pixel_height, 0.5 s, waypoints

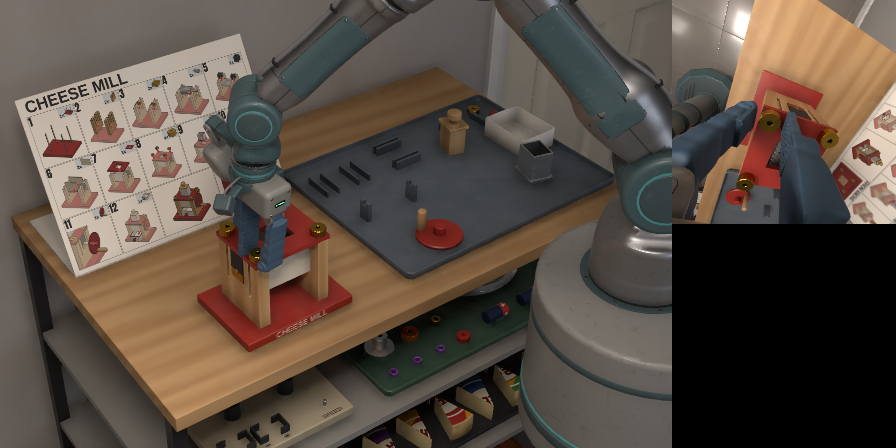R -119 1011 1324, -7 99 8, -67 -10 74, 34. Base. Camera 1165, 0 59 81, 100 -1 0

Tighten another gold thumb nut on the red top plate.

R246251155500410500500 B500500500
